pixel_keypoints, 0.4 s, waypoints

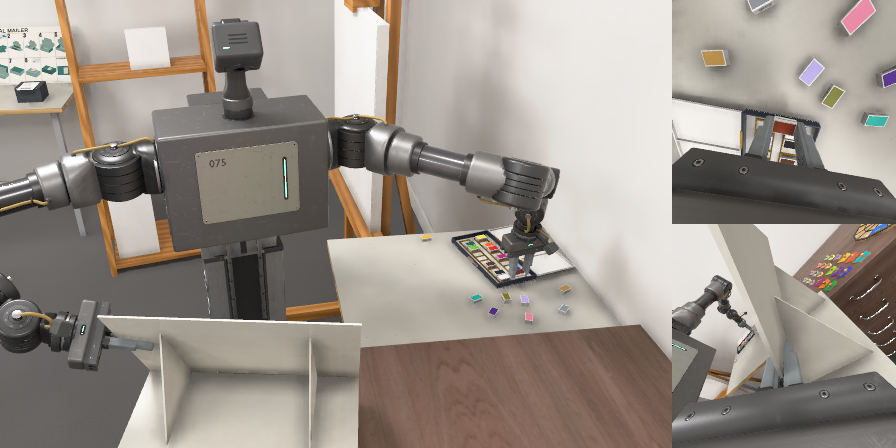R -332 208 1084, 96 17 23, -4 87 -49, 3. L 488 125 1641, 3 81 59, -96 19 -22, 29. Base. Camera 1798, 0 -86 -51

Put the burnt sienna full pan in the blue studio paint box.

R241661501313666499311681501 L661495543648548544662542544
